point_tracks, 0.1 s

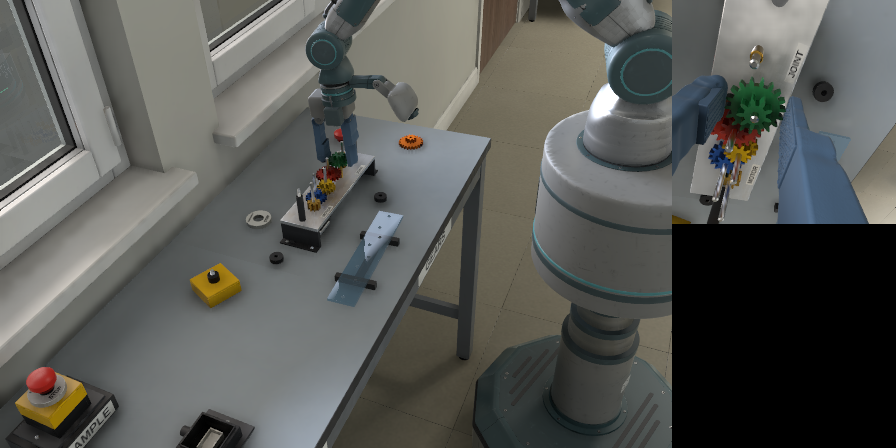R 28 -138 1409, 16 80 58, 91 10 -40, 47. Base. Camera 858, -8 -79 -61
0: (339.2, 105.0, 1.340)
1: (333.8, 156.0, 1.422)
2: (363.5, 158.0, 1.395)
base: (0.000, 0.000, 0.000)

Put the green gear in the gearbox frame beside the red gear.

0: (339.4, 107.7, 1.343)
1: (335.2, 158.4, 1.425)
2: (362.2, 160.3, 1.400)
